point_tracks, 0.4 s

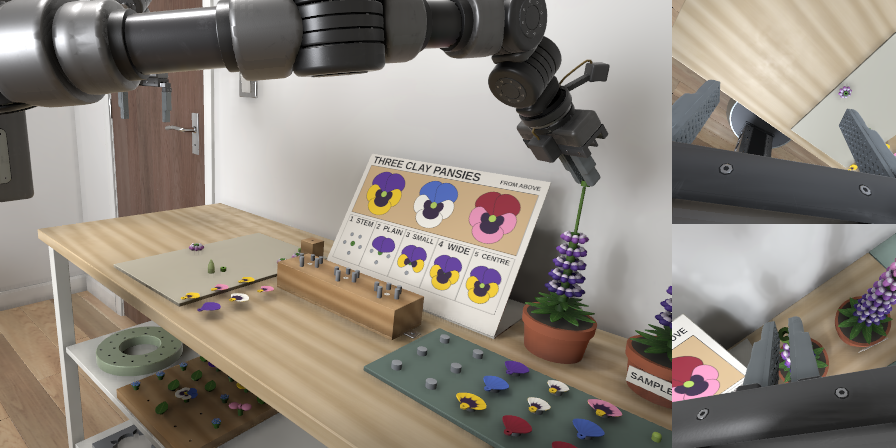R 384 -75 743, 63 62 46, 38 26 -89, 11. L -485 -276 1228, -6 96 26, 96 13 -23, 110. Base. Camera 399, 6 -96 -26
0: (551.3, 117.9, 0.688)
1: (576.4, 172.7, 0.756)
2: (593.1, 176.1, 0.729)
10: (142.4, 65.2, 1.196)
11: (166.9, 116.6, 1.213)
12: (122.3, 112.9, 1.243)
base: (0.000, 0.000, 0.000)

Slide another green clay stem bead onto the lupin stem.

0: (549.8, 123.5, 0.691)
1: (575.7, 177.6, 0.758)
2: (590.8, 180.9, 0.734)
10: (142.4, 65.3, 1.196)
11: (167.0, 116.6, 1.213)
12: (122.3, 112.9, 1.243)
